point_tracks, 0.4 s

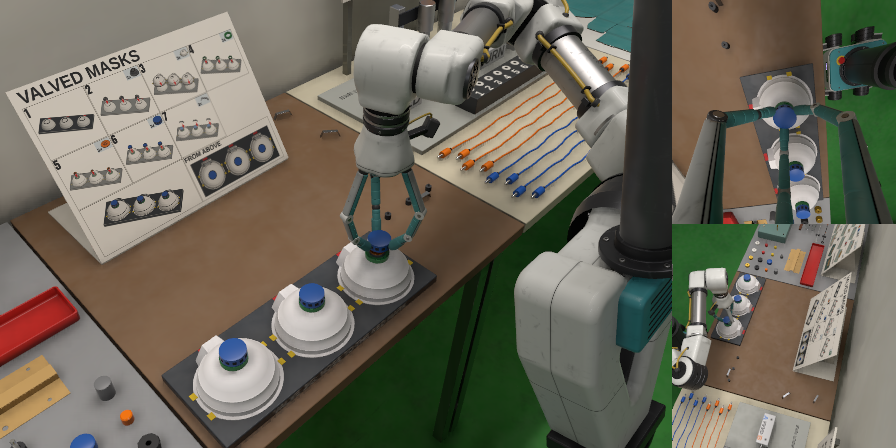R 64 22 910, 0 74 67, 8 67 -74, 28, tips 0 -20 198, 19 11 199, -17 10 199. Base. Camera 719, 0 -74 -67
0: (381.4, 174.4, 0.830)
1: (375.3, 226.9, 0.928)
2: (379.5, 248.6, 0.892)
3: (0.000, -0.020, 0.198)
4: (0.019, 0.011, 0.199)
5: (-0.017, 0.010, 0.199)
base: (0.000, 0.000, 0.000)

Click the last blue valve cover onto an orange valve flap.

0: (382.3, 177.5, 0.832)
1: (374.4, 232.2, 0.925)
2: (377.2, 247.5, 0.900)
3: (0.000, -0.006, 0.195)
4: (-0.004, 0.000, 0.190)
5: (0.004, 0.001, 0.191)
